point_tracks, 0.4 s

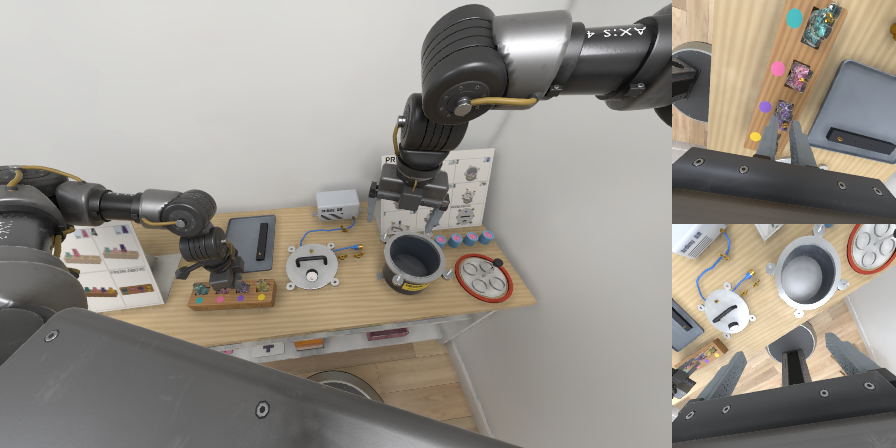R 133 -6 471, 0 64 77, 97 19 -16, 110. L -291 170 661, -1 60 80, -18 -79 59, 17. Base. Camera 1490, 0 -64 -77
0: (413.7, 173.6, 0.379)
1: (367.7, 214.3, 0.481)
2: (430.4, 225.9, 0.460)
10: (219.8, 261.6, 0.566)
11: (236.8, 274.7, 0.672)
12: (235.8, 286.5, 0.650)
base: (0.000, 0.000, 0.000)

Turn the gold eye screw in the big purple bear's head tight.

0: (413.7, 173.4, 0.378)
1: (367.7, 214.1, 0.481)
2: (430.5, 225.7, 0.460)
10: (219.7, 261.1, 0.566)
11: (231.3, 277.8, 0.666)
12: (241.3, 282.9, 0.657)
